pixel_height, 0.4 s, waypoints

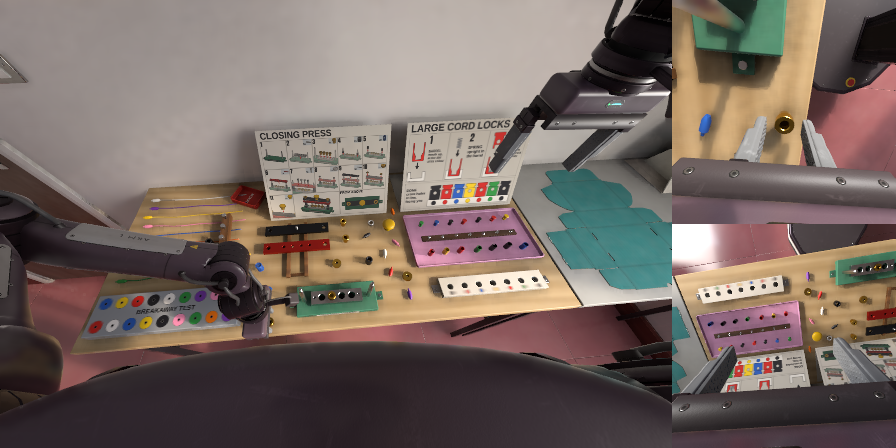R 313 250 281, 0 100 0, -100 0 -3, 110. L -181 658 129, 0 100 0, 8 0 -100, 39. Base. Head -2 56. Camera 695, 0 83 55, 100 0 0

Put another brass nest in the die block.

R535162445 L268320029500500500461 B500500500 E499500
